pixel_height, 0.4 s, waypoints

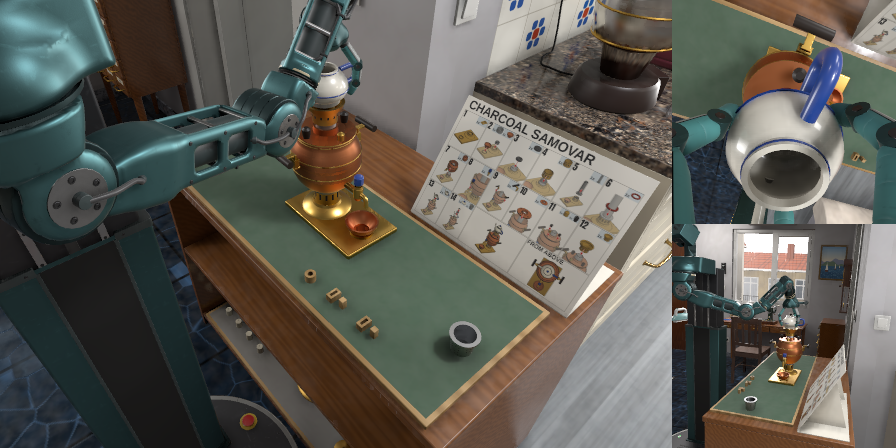R -24 450 909, 2 100 5, 48 3 -88, 86, tips 0 -51 152, 45 26 152, -44 25 152. Base. Camera 778, 0 67 74, 100 0 0

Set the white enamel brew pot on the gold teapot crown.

R324090321500499500485t500520497i476479493m525483494 B500500500
